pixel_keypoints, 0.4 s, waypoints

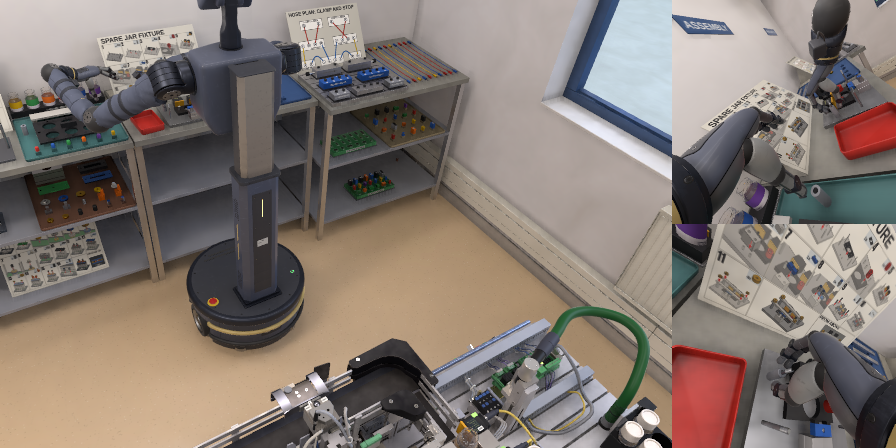R -738 -523 2333, -6 77 64, -29 -63 72, 28, tips 15 26 124, 23 68 125, 6 69 126, -10 39 65, -21 39 60. L -938 -554 2217, 26 42 87, -60 78 -20, 96, tips 15 12 123, 21 -106 124, 4 -106 125, -13 -107 122, -28 -104 102. Base. Camera 1247, 8 -75 -65

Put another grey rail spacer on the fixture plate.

R323260486328305484327295488t500500500i500500500m500500500r500501500l500500500 L251267500 B500500500
